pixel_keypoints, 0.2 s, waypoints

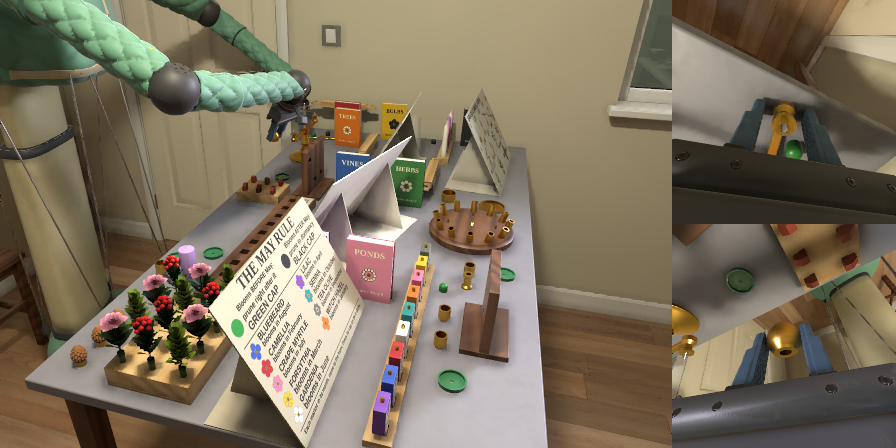R -207 -297 1748, -40 66 64, -55 38 -74, 36. L -150 -392 2300, -1 88 47, 5 -47 88, 43. Base. Camera 750, 0 -88 -47

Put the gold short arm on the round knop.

R455311523451350523441354532 L466319495467355495466362495 B500500500
